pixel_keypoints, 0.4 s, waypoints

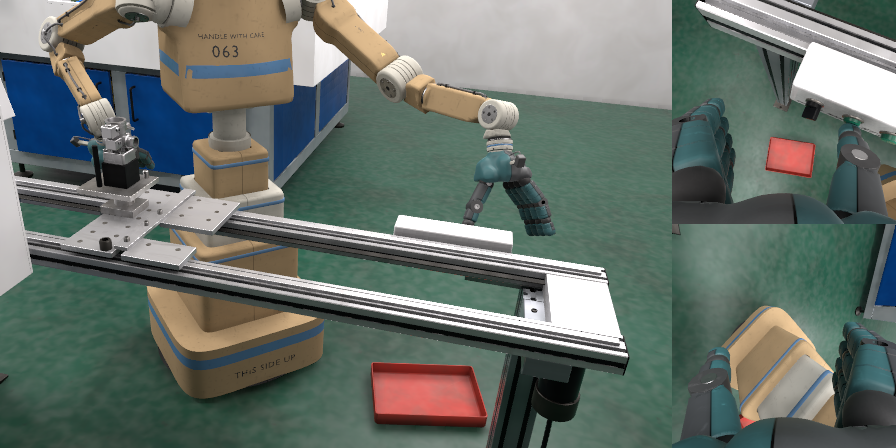R -625 -122 1825, -2 61 79, 22 -77 60, 156, tips 0 -96 181, 43 93 184, 14 93 184, -14 93 184, -43 93 184. L 395 8 1464, 4 100 -2, -98 4 -17, 156, tips 0 96 180, 43 -93 183, 14 -93 183, -14 -93 183, -43 -93 183. Camera 1367, 5 -89 -44

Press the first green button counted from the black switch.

R278395500t500500500i500500500m500500500r500500500l500500500 L663430495630509494700504495t500500500
